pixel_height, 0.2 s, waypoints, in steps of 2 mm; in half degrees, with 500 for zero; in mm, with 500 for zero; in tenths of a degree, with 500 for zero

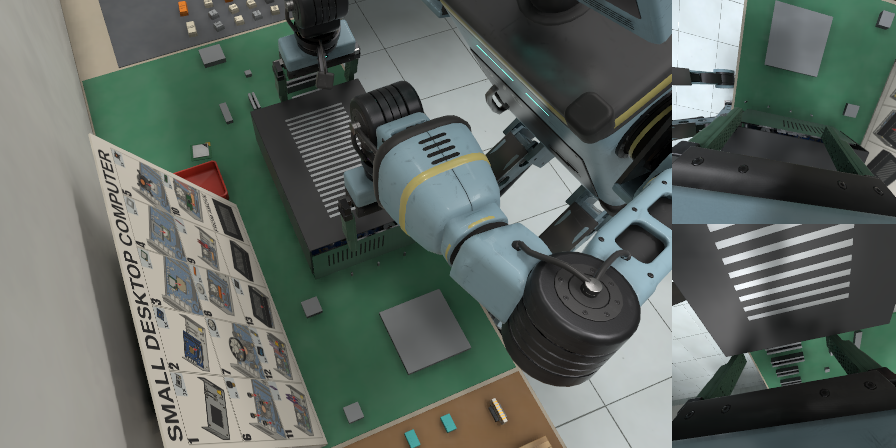R -50 737 717, -6 98 16, -93 0 -37, 110. L 63 738 434, 7 98 -16, -93 0 -37, 110. Base. Camera 1641, -2 86 51, 100 2 0

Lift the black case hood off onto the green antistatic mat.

R313058487496499499500 L392195487504500502500 B500500500
